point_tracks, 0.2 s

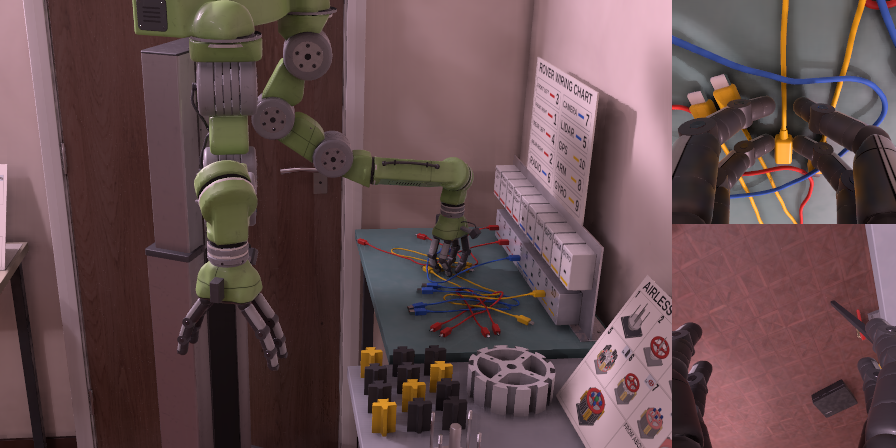R -159 190 1301, -1 93 37, 96 12 -27, 126, tips 18 -74 147, 18 74 147, -18 74 147, -18 -74 147. L 289 113 2190, -1 93 38, -77 23 -60, 14, tips 18 15 146, 18 -15 146, -18 -15 147, -18 15 147. Base. Camera 918, 1 -93 -37
0: (228.1, 276.3, 1.256)
1: (187.5, 340.3, 1.320)
2: (275.9, 355.1, 1.281)
3: (0.018, -0.074, 0.147)
4: (0.018, 0.074, 0.147)
5: (-0.018, 0.074, 0.147)
6: (-0.018, -0.074, 0.147)
10: (450.4, 223.8, 2.145)
11: (442.8, 268.7, 2.180)
12: (451.8, 265.3, 2.200)
13: (0.018, 0.015, 0.146)
14: (0.018, -0.015, 0.146)
15: (-0.018, -0.015, 0.147)
16: (-0.018, 0.015, 0.147)
base: (0.000, 0.000, 0.000)

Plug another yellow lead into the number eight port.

0: (228.3, 276.1, 1.257)
1: (187.7, 340.1, 1.320)
2: (276.1, 354.9, 1.281)
10: (450.3, 224.3, 2.146)
11: (443.7, 268.8, 2.183)
12: (450.6, 266.2, 2.199)
13: (0.018, 0.010, 0.146)
14: (0.018, -0.011, 0.146)
15: (-0.018, -0.014, 0.147)
16: (-0.018, 0.016, 0.147)
